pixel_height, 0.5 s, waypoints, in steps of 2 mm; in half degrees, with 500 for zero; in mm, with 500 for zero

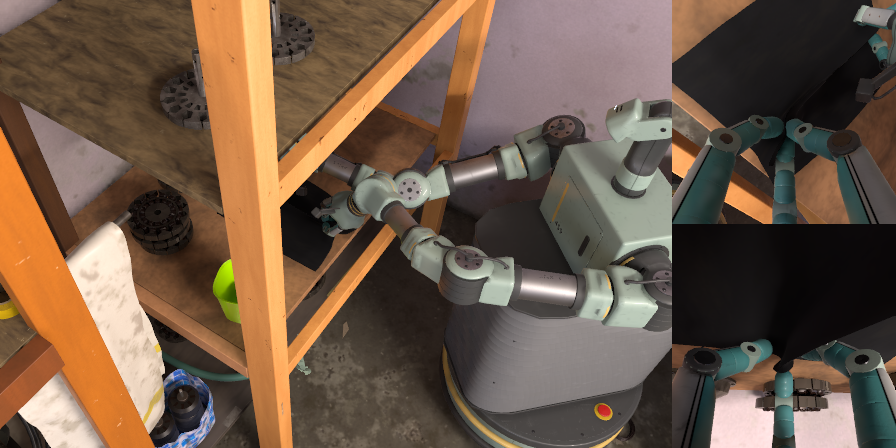R -175 1323 1204, -52 82 23, -72 -28 -63, 28, tips 0 -21 146, 19 13 146, -20 11 147. L 22 1274 1049, -42 84 35, -64 -54 54, 4, tips 0 10 148, 10 -3 147, -8 -3 147. Camera 1920, 2 77 63, 100 -3 0

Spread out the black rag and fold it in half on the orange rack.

R256188295500500500485t500508501i494494501m508496500 L328220323500500500521t500475484i471513478m529516476
